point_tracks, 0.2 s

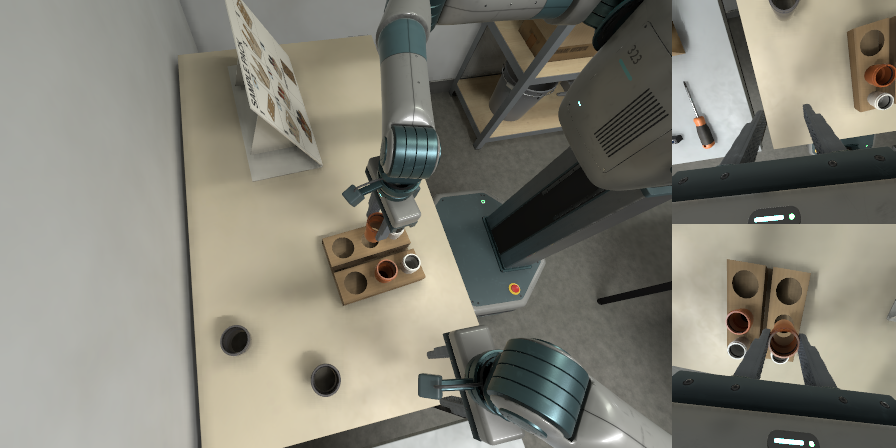R 88 0 711, -6 39 92, -32 -88 35, 44. L 178 256 558, -6 39 92, -19 -91 37, 61. Camera 779, 6 -39 -92
0: (388.1, 196.9, 0.601)
1: (381.8, 236.5, 0.700)
2: (371.0, 210.1, 0.723)
10: (472.4, 378.9, 0.448)
11: (434.0, 350.6, 0.573)
12: (448.9, 403.0, 0.543)

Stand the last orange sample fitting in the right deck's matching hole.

0: (386.8, 199.2, 0.609)
1: (379.9, 235.9, 0.710)
2: (370.9, 213.8, 0.729)
